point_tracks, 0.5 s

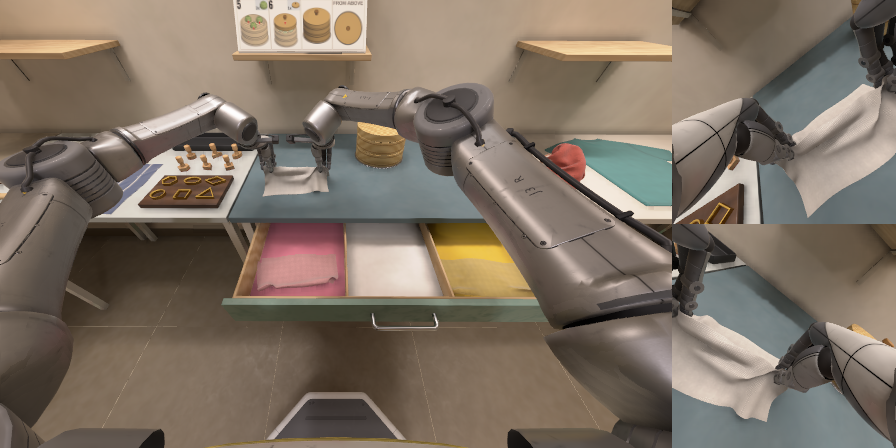R -54 -200 792, 0 66 75, 0 -75 66, 0, tips 18 46 135, 22 61 137, 6 59 135, -11 52 131. L -231 -198 789, 0 66 75, 0 75 -66, 0, tips 18 -47 135, 28 -57 137, 6 -57 137, -11 -51 132. Base. Head 0 46. Camera 1305, 0 -69 -72
0: (317.9, 134.0, 0.702)
1: (319.6, 168.2, 0.786)
2: (319.9, 164.9, 0.799)
3: (0.018, 0.046, 0.135)
4: (0.022, 0.061, 0.137)
5: (0.006, 0.059, 0.135)
6: (-0.011, 0.052, 0.131)
10: (260.9, 134.1, 0.699)
11: (268.9, 168.4, 0.783)
12: (269.9, 165.0, 0.796)
13: (0.018, -0.047, 0.135)
14: (0.028, -0.057, 0.137)
15: (0.006, -0.057, 0.137)
16: (-0.011, -0.051, 0.132)
base: (0.000, 0.000, 0.000)
head: (0.000, 0.800)

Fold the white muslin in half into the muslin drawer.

0: (317.9, 125.0, 0.677)
1: (319.8, 160.8, 0.763)
2: (320.0, 157.4, 0.775)
3: (0.022, 0.078, 0.119)
4: (0.021, 0.038, 0.127)
5: (0.005, 0.050, 0.131)
6: (-0.011, 0.053, 0.131)
10: (257.8, 125.1, 0.674)
11: (266.6, 161.0, 0.760)
12: (267.8, 157.6, 0.773)
13: (0.022, -0.081, 0.118)
14: (0.020, -0.036, 0.127)
15: (0.006, -0.046, 0.131)
16: (-0.011, -0.052, 0.132)
